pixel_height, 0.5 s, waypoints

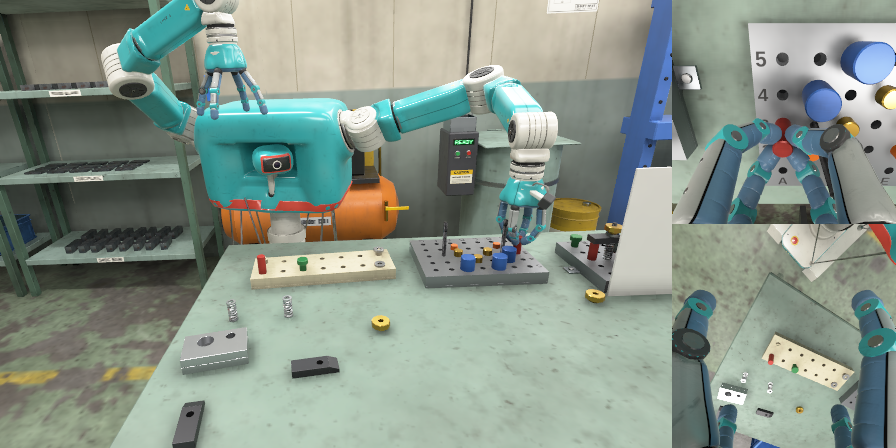R -224 73 875, 0 100 0, 98 0 -22, 126, tips 0 -73 123, 72 0 123, 0 72 123, -72 0 123. L 356 336 747, 0 100 0, -70 0 -71, 10, tips 0 11 123, 12 0 122, 0 -12 123, -11 0 122. Base. Camera 395, -1 36 93, 100 4 0

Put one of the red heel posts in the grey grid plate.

R231109322 L517237058500500500506t500504501i504500501m500496500r496500500
